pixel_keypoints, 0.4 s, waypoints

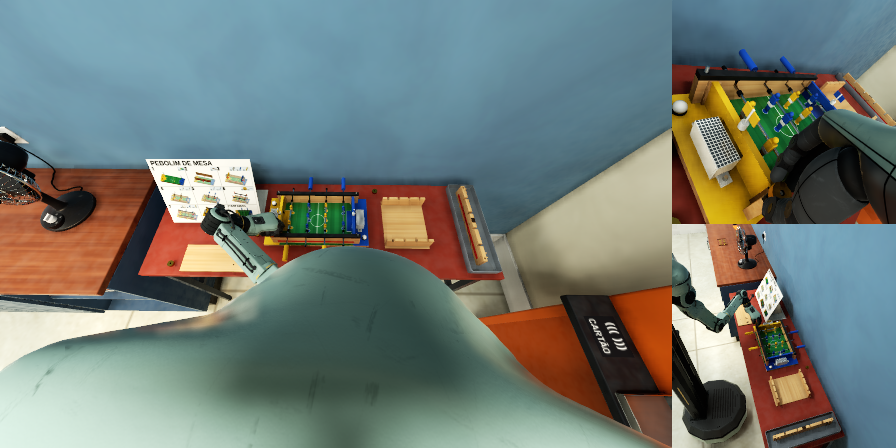R -270 34 928, 0 47 88, 88 -42 23, 18, tips 24 38 148, 31 74 149, 8 76 150, -13 52 67. Base. Head 10 62. Camera 944, 0 -47 -88

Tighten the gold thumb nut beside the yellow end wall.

R426490499429515498440508501t497495500i500505500m500504500r500500500 B500500500 E500500
